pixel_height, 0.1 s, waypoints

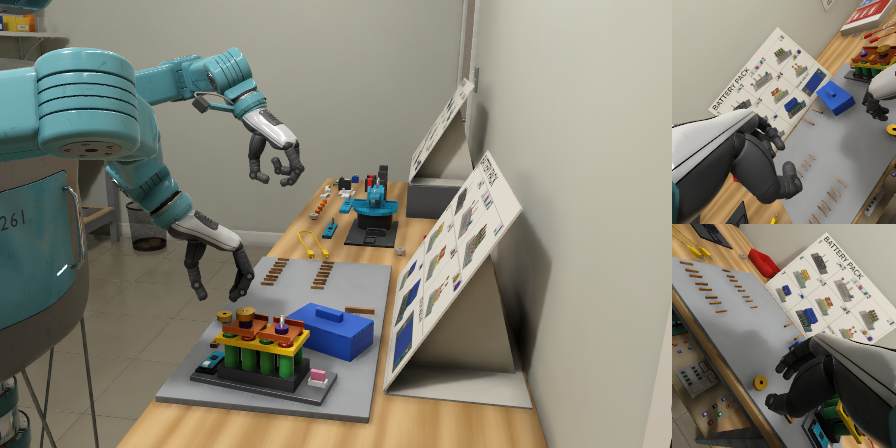R -177 373 877, 1 100 0, 99 -1 12, 33, tips 15 23 124, 23 70 125, 6 71 125. L -103 243 1054, -1 100 1, -92 -1 39, 12, tips 18 -28 107, 18 -66 108, 6 -44 74. Camera 442, 1 28 96, 100 -2 0

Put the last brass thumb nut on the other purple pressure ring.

R222300047500501500499t500500500i500499500m500500500 L274185198500501500500t500500500i500501500m500500500
